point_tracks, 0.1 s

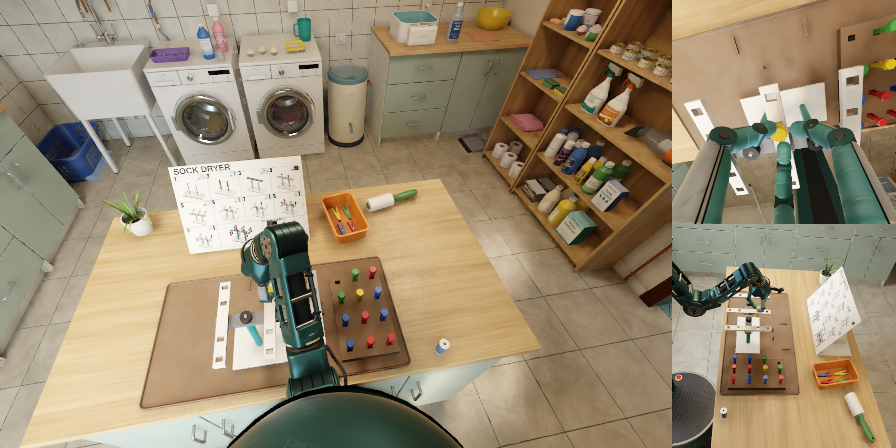R -154 150 727, -2 65 76, 84 43 -34, 20, tips 0 -19 152, 15 9 152, -16 9 152. Base. Head 5 49. Camera 1735, 0 -66 -75
0: (262.7, 257.9, 0.635)
1: (264.2, 281.8, 0.734)
2: (277.2, 290.2, 0.720)
3: (0.000, -0.019, 0.152)
4: (0.015, 0.009, 0.152)
5: (-0.016, 0.009, 0.152)
base: (0.000, 0.000, 0.000)
head: (0.080, 0.853)

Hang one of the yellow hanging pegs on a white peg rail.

0: (285.5, 247.8, 0.639)
1: (282.9, 271.9, 0.739)
2: (299.2, 282.9, 0.720)
3: (0.000, -0.025, 0.152)
4: (0.021, 0.012, 0.152)
5: (-0.021, 0.012, 0.152)
base: (0.000, 0.000, -0.001)
